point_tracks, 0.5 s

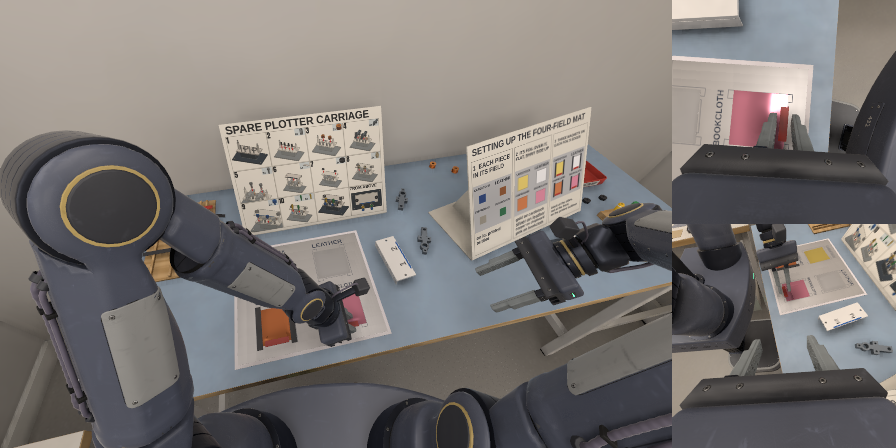R 288 118 547, -73 47 49, -5 -76 65, 65. L 28 221 657, 40 47 79, 22 79 -58, 20. Base. Head -3 50. Camera 664, 0 -64 -77
0: (561.8, 259.9, 0.488)
1: (499.5, 308.0, 0.519)
2: (481.4, 266.9, 0.574)
10: (324.5, 309.1, 0.562)
11: (349.8, 331.0, 0.645)
12: (345.4, 313.3, 0.669)
base: (0.000, 0.000, 0.000)
head: (-0.054, 0.871)

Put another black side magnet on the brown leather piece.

10: (318.0, 300.9, 0.548)
11: (344.2, 324.5, 0.631)
12: (340.0, 306.7, 0.654)
